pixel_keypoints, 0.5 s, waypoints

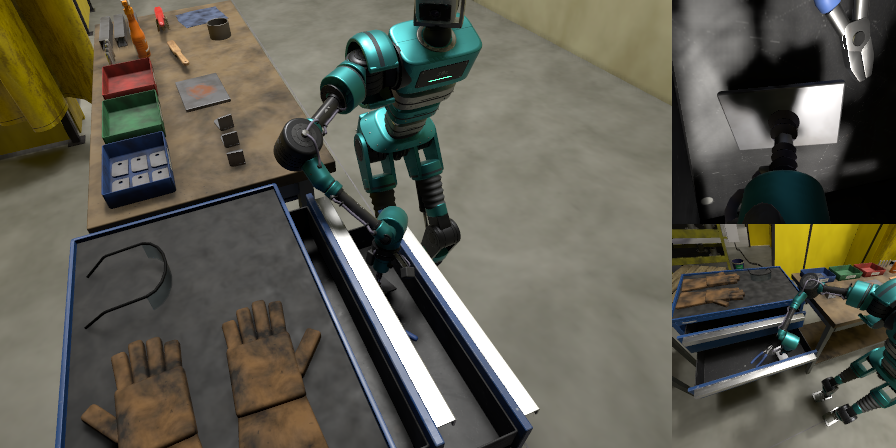R 102 156 1147, -15 86 50, -71 25 -65, 0. Camera 946, -6 -72 -69

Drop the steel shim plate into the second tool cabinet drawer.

R549534504547587514532599492
